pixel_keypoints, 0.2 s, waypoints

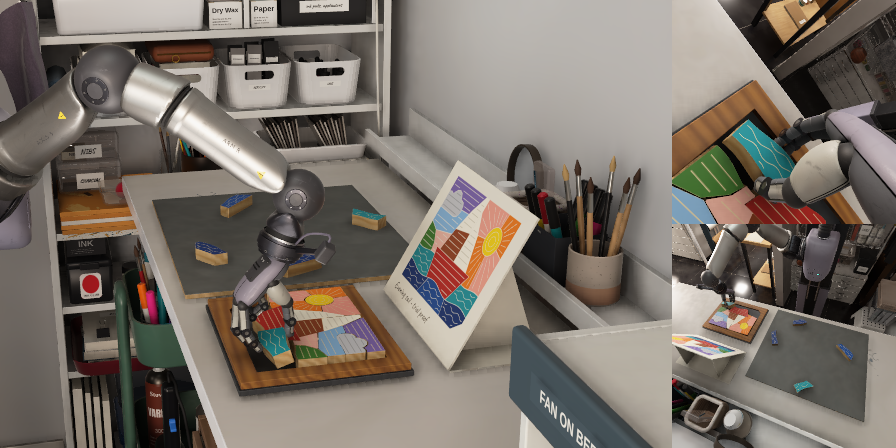R -88 154 1507, 27 87 41, -92 36 -16, 33, tips 13 16 104, 20 62 106, 5 62 105, -8 36 47. Base. Camera 675, 0 -95 -32

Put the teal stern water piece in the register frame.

R409562502448665501423681503t500511498i500495499m500495498r500500500 B500500500
